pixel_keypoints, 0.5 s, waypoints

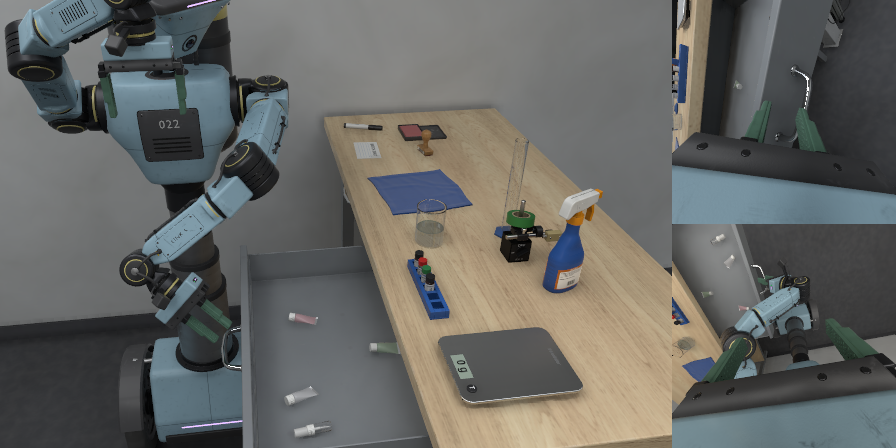R -336 -207 1091, 0 86 51, -99 7 -12, 110. L -246 222 1285, 75 64 16, -66 70 28, 36. Camera 951, 0 -86 -51

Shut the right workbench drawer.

R301225500 L347638519382703518398678517
